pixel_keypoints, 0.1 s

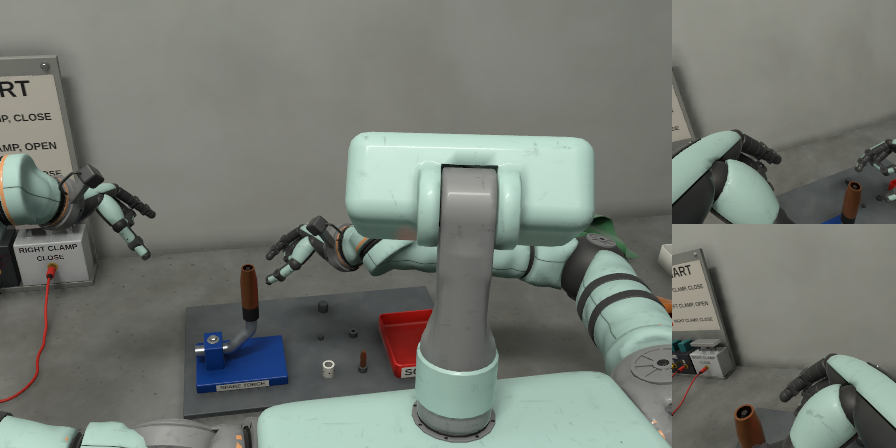R -93 61 1044, -80 55 26, -8 -52 85, 30, tips 13 10 104, 13 69 105, 5 37 62. L -249 10 938, 65 59 48, 15 52 -84, 61, tips 13 11 103, 13 -89 104, 5 -37 62. Base. Camera 805, 1 -85 -52

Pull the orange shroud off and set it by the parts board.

R500495501435579499435547503t500500500i500500500m500500500 L236425500308534502313488498t500500500i501500500m500500500 B500500500
